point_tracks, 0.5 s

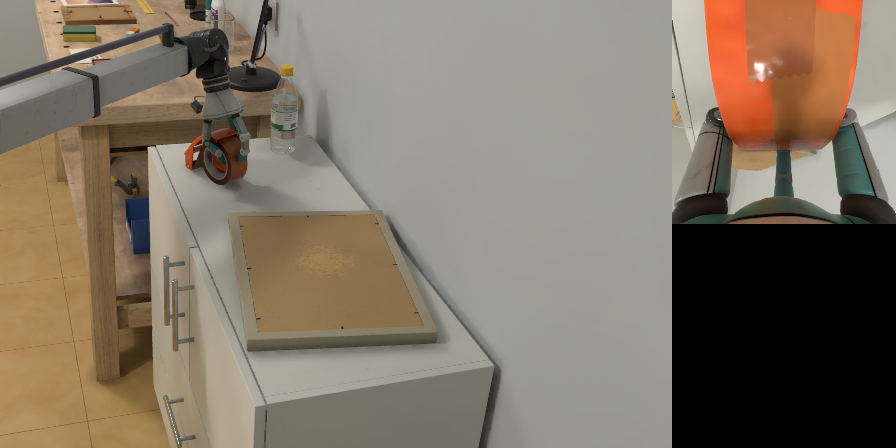R -229 -154 2031, 20 94 27, 93 -27 24, 33, tips 0 -23 147, 21 12 148, -23 13 147. Camera 924, 8 -88 -48
0: (220.0, 101.8, 1.998)
1: (221.4, 157.2, 2.025)
2: (243.9, 151.3, 2.038)
3: (0.000, -0.023, 0.147)
4: (0.021, 0.012, 0.148)
5: (-0.023, 0.013, 0.147)

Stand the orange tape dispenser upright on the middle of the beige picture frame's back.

0: (220.1, 101.8, 1.998)
1: (226.2, 155.9, 2.027)
2: (239.2, 152.6, 2.035)
3: (0.000, -0.005, 0.138)
4: (-0.001, 0.000, 0.135)
5: (0.003, -0.002, 0.133)
